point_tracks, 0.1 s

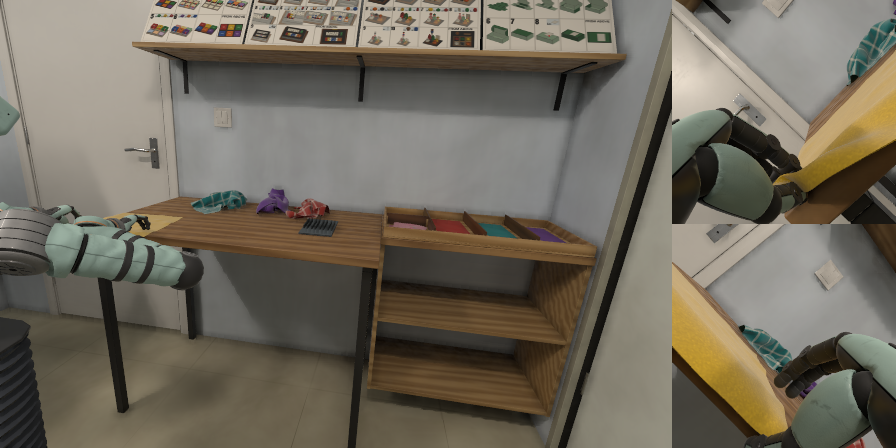R -631 35 1067, 8 55 83, 12 -84 54, 44, tips 13 12 105, 18 67 105, 4 69 105. L -853 4 1095, 6 56 83, -15 82 -55, 0, tips 12 -34 103, 20 -42 104, 3 -43 104. Base. Camera 1158, 6 -96 -27
0: (116.3, 212.6, 0.967)
1: (135.5, 242.4, 1.050)
2: (144.0, 225.5, 1.084)
3: (0.013, 0.012, 0.105)
4: (0.018, 0.067, 0.105)
5: (0.004, 0.069, 0.105)
10: (49.9, 202.2, 0.996)
11: (76.1, 226.8, 1.090)
12: (79.5, 221.8, 1.101)
13: (0.012, -0.034, 0.103)
14: (0.020, -0.042, 0.104)
15: (0.003, -0.043, 0.104)
base: (0.000, 0.000, 0.000)

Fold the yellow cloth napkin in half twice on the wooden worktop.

0: (115.5, 212.4, 0.964)
1: (133.9, 241.9, 1.047)
2: (142.5, 226.4, 1.079)
3: (0.013, 0.014, 0.105)
4: (0.018, 0.064, 0.105)
5: (0.004, 0.066, 0.105)
10: (50.0, 202.4, 0.996)
11: (76.2, 227.0, 1.090)
12: (79.6, 222.0, 1.101)
13: (0.015, -0.051, 0.096)
14: (0.016, -0.032, 0.099)
15: (0.004, -0.039, 0.102)
